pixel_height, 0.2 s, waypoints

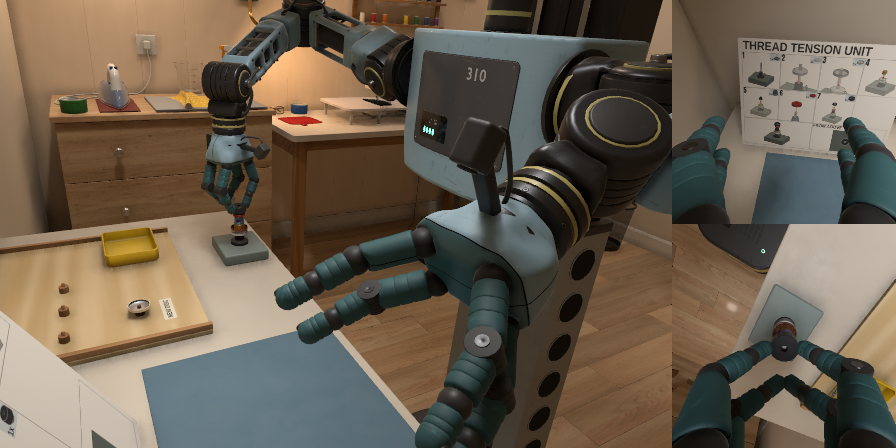R -182 326 866, 0 100 0, -55 0 -84, 22, tips 19 -18 131, 19 20 131, -19 6 126, -19 -6 126. L 26 178 219, -74 47 -49, -55 0 83, 112, tips 19 66 131, 19 -66 131, -19 -66 131, -19 66 131. Base. Camera 428, 2 38 92, 100 -6 0

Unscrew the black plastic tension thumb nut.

R230200103500500500494t500501500i500501500m500500499r500500499 L364367250 B500500500
